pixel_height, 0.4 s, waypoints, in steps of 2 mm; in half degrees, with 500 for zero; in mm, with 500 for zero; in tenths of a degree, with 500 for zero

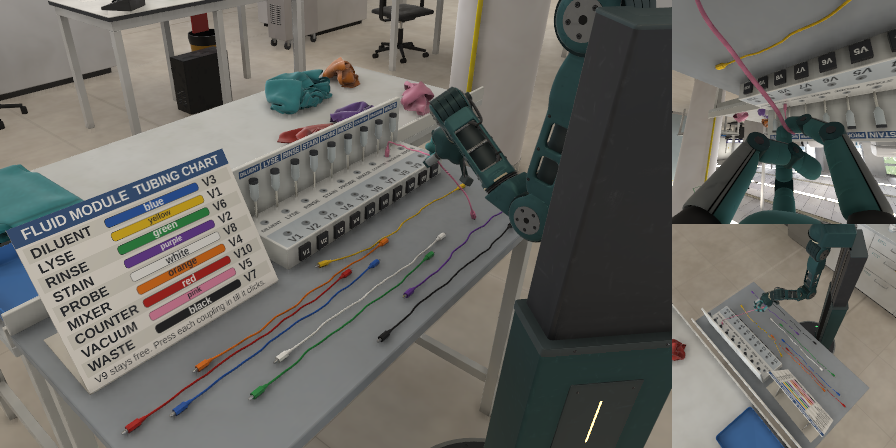R 230 571 1188, -24 66 71, -92 -38 4, 11, tips 0 29 106, 8 4 150, -3 2 147. Base. Camera 1625, 0 54 84, 100 0 0

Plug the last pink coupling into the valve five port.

R419192489498498497489t500500500i490494494m505497497 B499500500
